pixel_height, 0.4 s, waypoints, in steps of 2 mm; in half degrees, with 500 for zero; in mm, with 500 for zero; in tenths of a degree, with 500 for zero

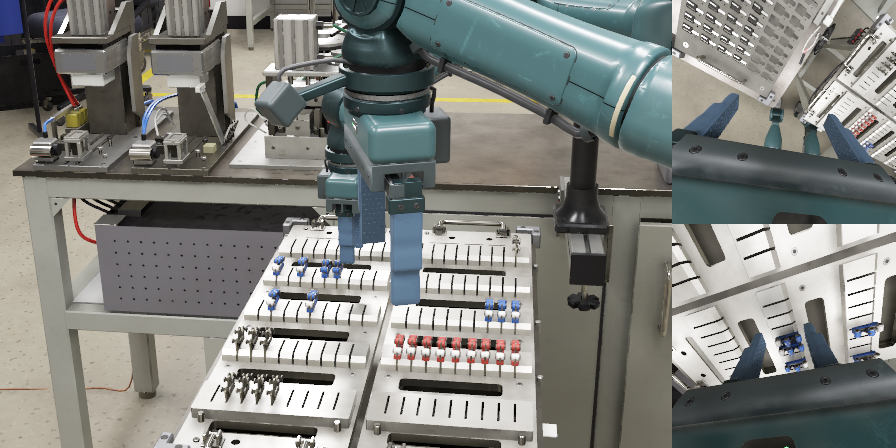R 9 573 1367, 0 100 0, -23 0 -97, 50. L 33 314 730, 0 100 0, -16 0 99, 110. Base. Camera 1432, -1 37 93, 100 2 0

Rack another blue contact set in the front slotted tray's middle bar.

R339261417500493500500 L387255559 B500500500
